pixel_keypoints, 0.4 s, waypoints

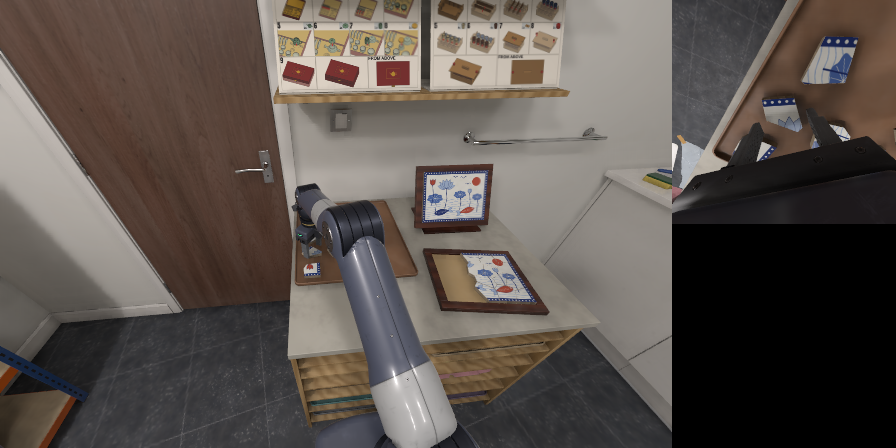R -84 88 890, 0 77 63, 53 -54 66, 64. Base. Camera 1492, 0 -77 -63

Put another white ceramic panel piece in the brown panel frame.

R474501514 B500500500
